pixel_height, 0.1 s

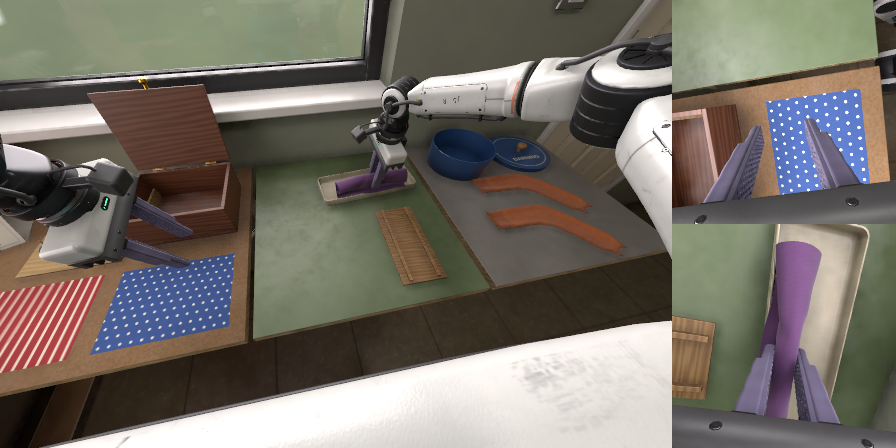R 114 448 517, -6 98 19, -26 -20 94, 23. L -285 350 220, 13 96 24, 20 21 -96, 50. Base. Head -10 52. Camera 501, 0 79 62, 100 0 0

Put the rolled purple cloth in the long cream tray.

R372178053501500500498 L180246151 E500500
